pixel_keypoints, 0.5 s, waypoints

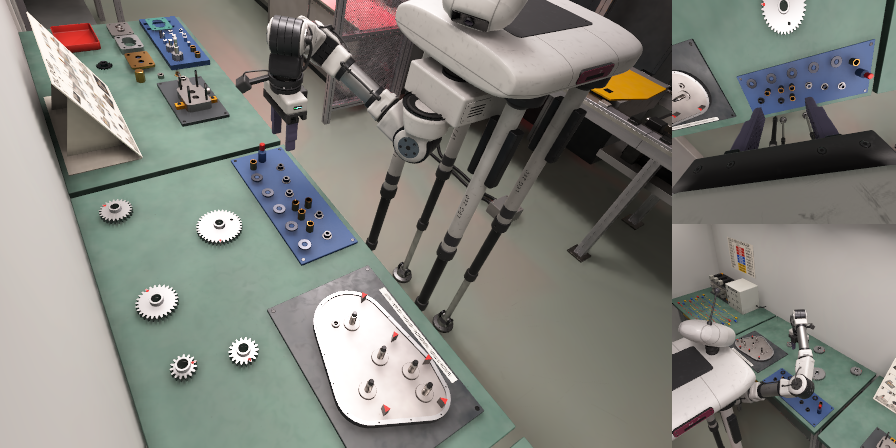R -117 -195 950, -12 68 72, -51 -67 54, 57. Base. Camera 832, 13 -68 -72

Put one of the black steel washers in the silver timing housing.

R419335690425404680414383668 B500500500
